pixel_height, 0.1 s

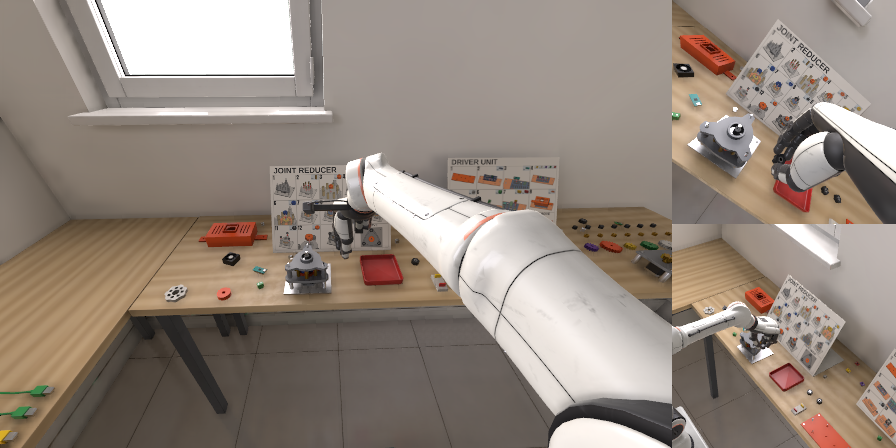R 23 441 542, 0 100 1, -12 -1 99, 15, tips 21 47 177, 33 83 178, 8 84 178, -14 60 80, -31 60 72. Base. Camera 586, 0 56 83, 100 0 0

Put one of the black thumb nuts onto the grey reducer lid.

R338246149500482500485t501516495i498492498m500493497r500500500l501500500 B500500500
